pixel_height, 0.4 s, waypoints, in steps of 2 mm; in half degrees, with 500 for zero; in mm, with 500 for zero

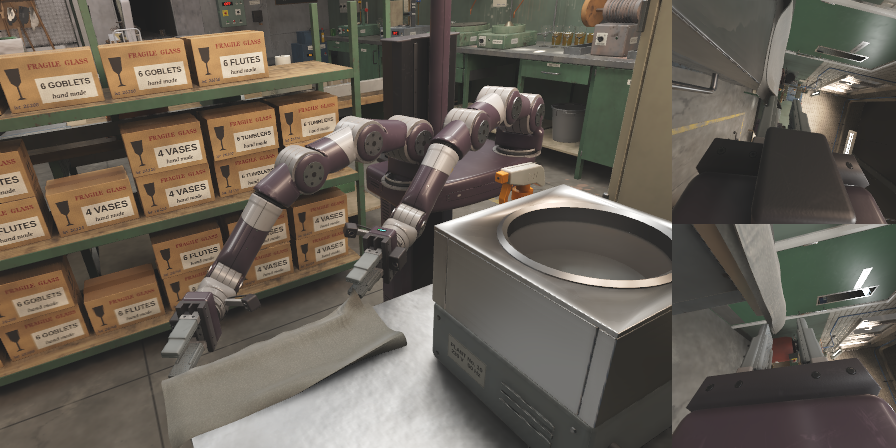R -282 491 546, -11 1 -99, 0 -100 -1, 36. L 6 455 677, -52 9 -85, -4 -100 -8, 20. Camera 1351, -3 44 90, 100 7 0

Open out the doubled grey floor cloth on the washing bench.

R176361430 L354287446529502481493
